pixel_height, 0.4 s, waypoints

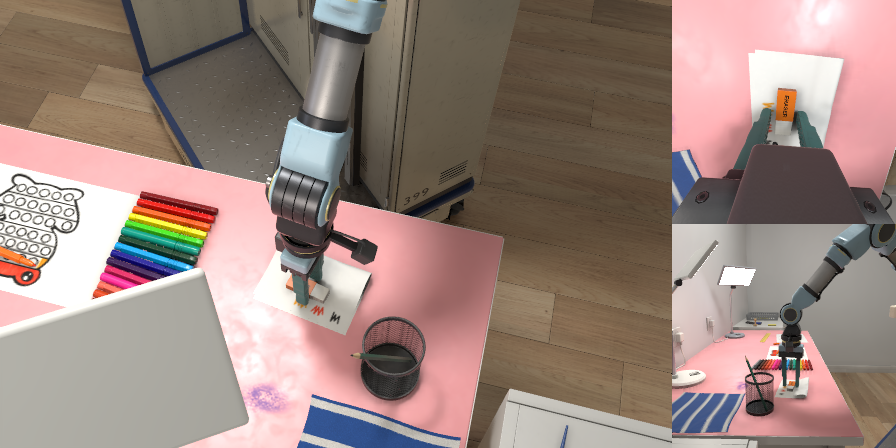R -41 1019 521, -1 100 1, 44 0 90, 33. Camera 1039, 0 85 52, 100 0 0

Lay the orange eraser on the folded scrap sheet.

R307262089500500500540
